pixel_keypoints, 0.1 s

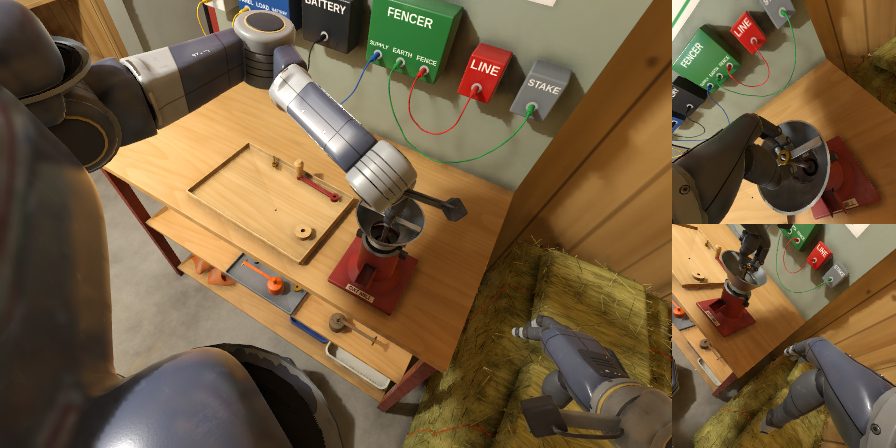R 260 203 447, -5 59 81, 21 -79 58, 96, tips 15 -12 123, 21 106 124, 4 106 125, -13 107 122, -28 104 102. L 107 -18 638, -6 57 82, -43 73 -54, 13, tips 16 -30 124, 24 -57 125, 6 -59 125, -10 -43 56, -22 -42 51. Base. Camera 732, 5 -59 -81

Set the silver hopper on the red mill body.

R748686500 L567424506552493510555482500t502481494i498508497m499510495r500500500l501501501 B500500500
